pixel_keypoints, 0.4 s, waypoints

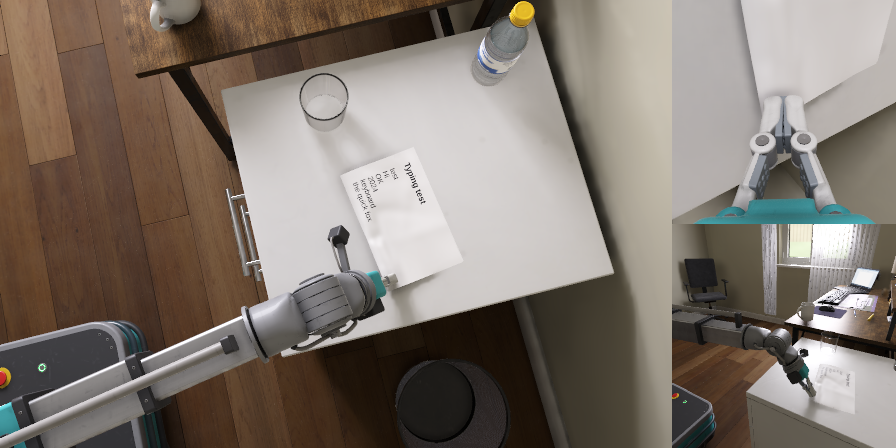R 87 93 1018, 54 -10 84, 75 -38 -53, 0. Camera 1744, 0 -15 -99

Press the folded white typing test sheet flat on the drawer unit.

R484620482527597482553579441
